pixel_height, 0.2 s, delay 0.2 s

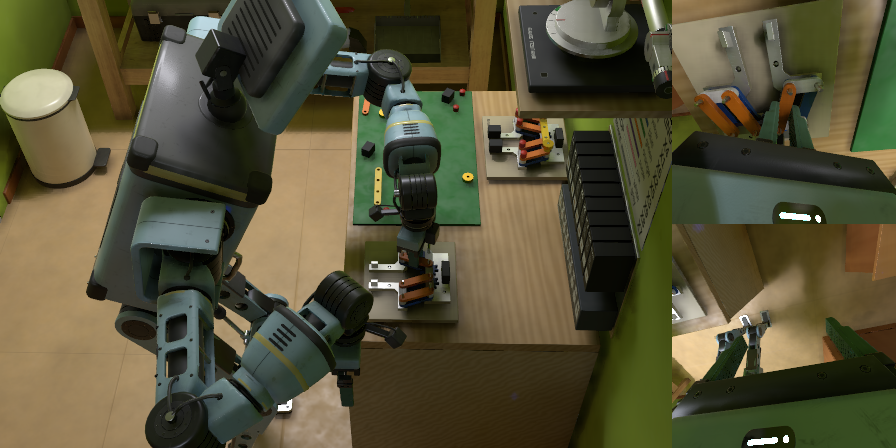R -45 1341 802, 0 100 0, -5 0 -100, 110. L 94 1507 1172, 0 100 0, 39 0 92, 15. Base. Camera 1563, -4 76 64, 100 5 0

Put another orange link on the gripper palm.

R348369221 L415256056500500500515 B500500500
